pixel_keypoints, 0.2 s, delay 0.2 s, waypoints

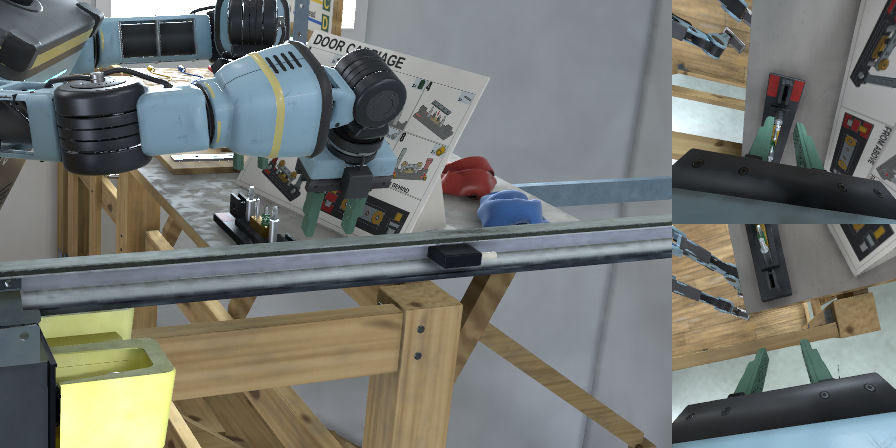R -9 0 1430, -23 76 61, 91 -6 41, 45. L -129 -95 1689, -3 98 22, 91 -6 41, 28. Base. Camera 555, 8 -95 -31

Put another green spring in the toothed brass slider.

R514387500 L398271548411384547382386548 B500500500
